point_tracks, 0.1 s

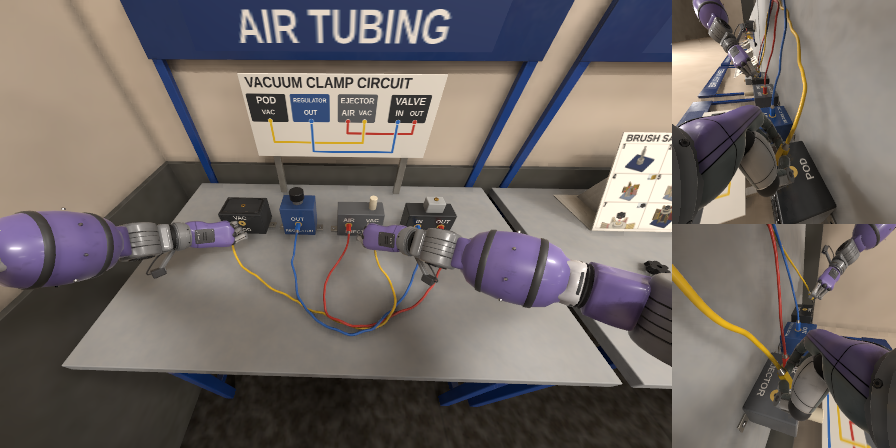R 106 29 641, 2 -17 99, -100 -2 2, 3, tips 18 34 106, 18 58 108, 7 45 62, -10 43 55. L -291 23 648, 4 -16 99, -100 -3 3, 3, tips 17 -34 106, 18 -58 108, 6 -45 62, -10 -43 55. Base. Head 2 45. Camera 541, 0 -70 -71
0: (379.6, 244.2, 0.522)
1: (376.1, 233.3, 0.640)
2: (368.1, 233.2, 0.641)
3: (0.018, 0.034, 0.106)
4: (0.018, 0.058, 0.108)
5: (0.007, 0.045, 0.062)
6: (-0.010, 0.043, 0.055)
10: (209.9, 240.8, 0.530)
11: (230.5, 230.7, 0.649)
12: (238.2, 230.9, 0.648)
13: (0.017, -0.034, 0.106)
14: (0.018, -0.058, 0.108)
15: (0.006, -0.045, 0.062)
16: (-0.010, -0.043, 0.055)
base: (0.000, 0.000, 0.000)
head: (0.031, 0.789)

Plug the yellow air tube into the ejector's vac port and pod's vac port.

0: (378.9, 238.3, 0.529)
1: (374.7, 234.7, 0.648)
2: (367.8, 234.7, 0.649)
3: (0.018, 0.040, 0.103)
4: (0.019, 0.051, 0.104)
6: (-0.010, 0.043, 0.056)
10: (210.6, 235.1, 0.537)
11: (232.5, 231.7, 0.657)
12: (239.1, 232.2, 0.656)
13: (0.017, -0.039, 0.104)
14: (0.020, -0.050, 0.103)
15: (0.007, -0.045, 0.062)
